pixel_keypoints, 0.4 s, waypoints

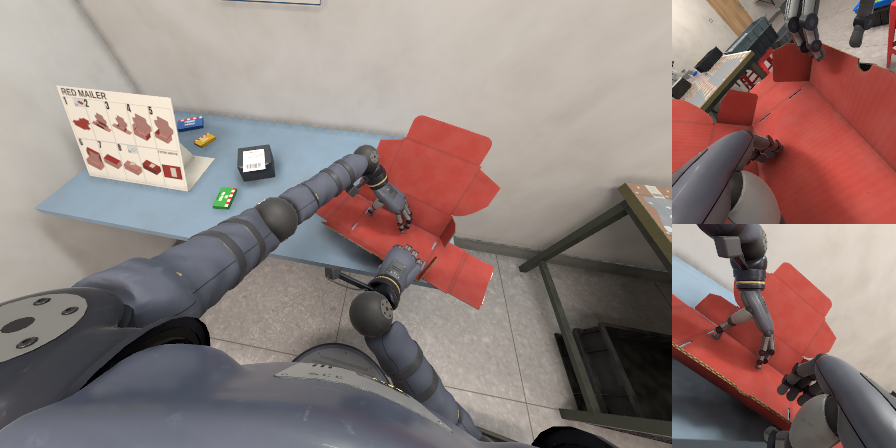R 148 105 577, 24 25 94, 53 -84 9, 39, tips 15 20 124, 21 74 126, 4 75 125, -12 75 121, -28 77 109. L 165 -9 730, 3 58 81, -83 -44 34, 96, tips 16 11 122, 21 -106 124, 4 -106 125, -12 -107 121, -28 -105 102. Base. Camera 1406, 0 -58 -82

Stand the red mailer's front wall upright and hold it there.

R557551540550574532563542533t500500500i500500500m500500500r500501500l500500500 L555460514533486511565509511t503498501i500500500m500503502r500500500l500500500 B500500500
